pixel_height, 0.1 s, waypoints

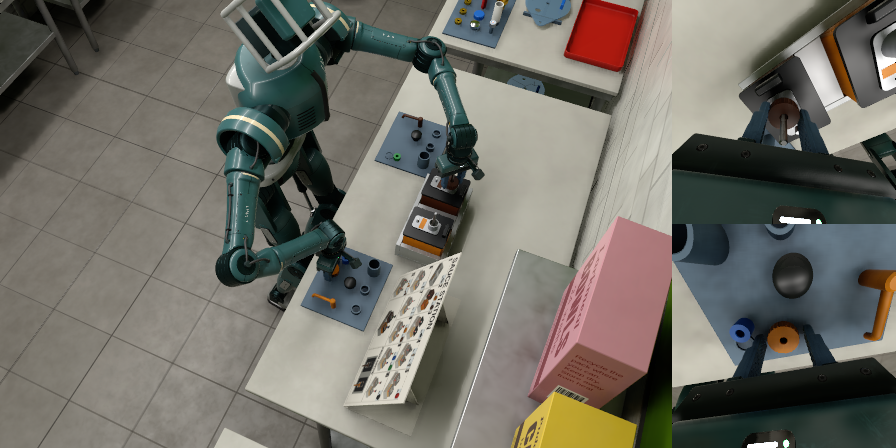R -39 1655 833, 0 100 0, -40 0 -92, 52. L 316 1518 1048, 0 100 0, -94 0 -34, 40. Base. Camera 1679, -1 86 51, 100 2 0

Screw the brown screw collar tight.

R331268025499501500500 L451181161500573500497
